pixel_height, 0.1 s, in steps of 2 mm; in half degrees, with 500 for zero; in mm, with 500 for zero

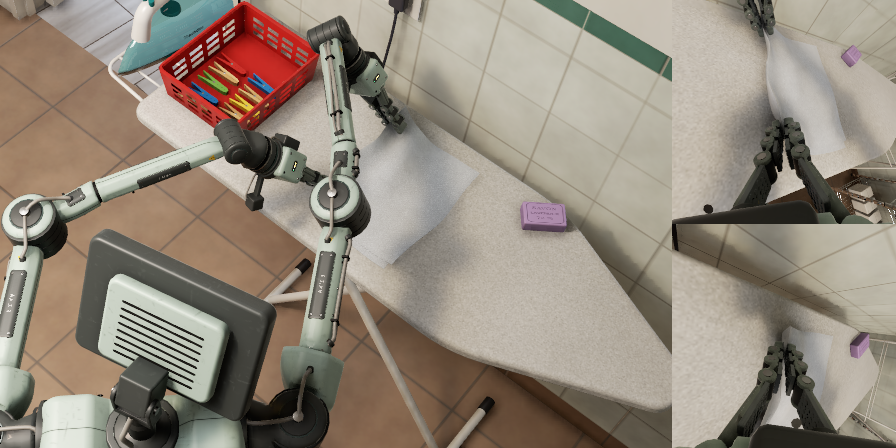R 215 1473 1177, 57 81 -13, 65 -54 -54, 4. L 91 1470 1023, 69 70 16, 66 -53 -53, 3. Camera 2397, 6 84 54, 100 -7 0

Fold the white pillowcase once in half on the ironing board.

R392122459501500500503 L326186460500500500503
